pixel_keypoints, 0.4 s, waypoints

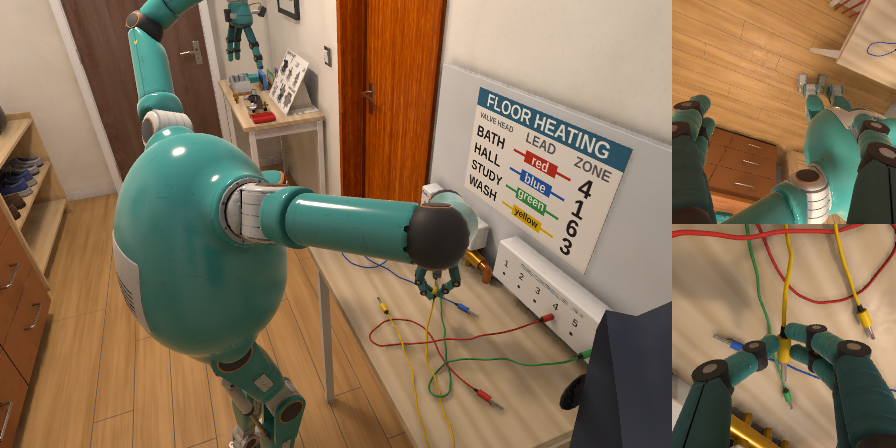R 234 159 999, 3 83 55, -97 -10 21, 5, tips 0 -12 145, 12 9 146, -12 12 146. L -256 -468 1204, 3 83 55, 63 41 -66, 126, tips 0 75 145, 12 -74 147, -12 -74 147. Base. Camera 786, -3 -83 -55

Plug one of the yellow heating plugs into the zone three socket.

R645552451641617452634611457t500518491i500487494m500485494 L403184499423260500398248500 B500500500
